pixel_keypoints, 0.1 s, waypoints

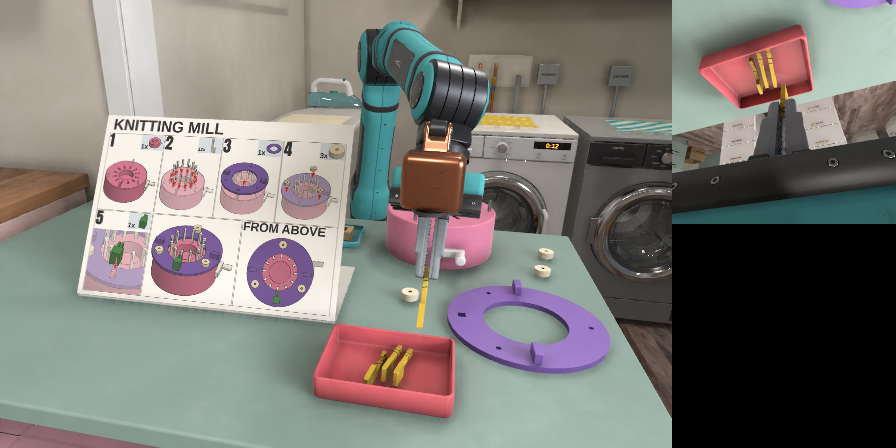R 112 55 623, -15 98 -14, 96 11 -26, 5. Camera 399, 1 -94 -35

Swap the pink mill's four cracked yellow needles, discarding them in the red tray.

R603472457576614442594619440
